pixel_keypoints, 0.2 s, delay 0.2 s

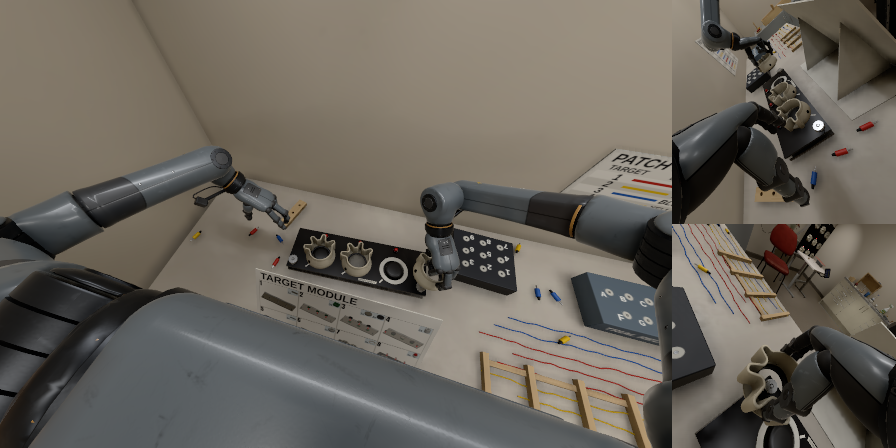R 287 129 645, 0 54 84, 21 82 -53, 79, tips 16 -3 123, 28 95 127, 6 90 125, -14 43 57. L -215 -12 696, -1 54 84, -98 -17 9, 96, tips 17 11 122, 29 -104 124, 6 -104 125, -13 -40 67. Base. Head 17 57. Camera 757, 0 -54 -84

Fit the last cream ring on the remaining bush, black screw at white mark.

R601531514577542503595577523t501519501i500497500m500490500r500500500 L419455500t500500501i500500500m500500500r500500500 B500500500
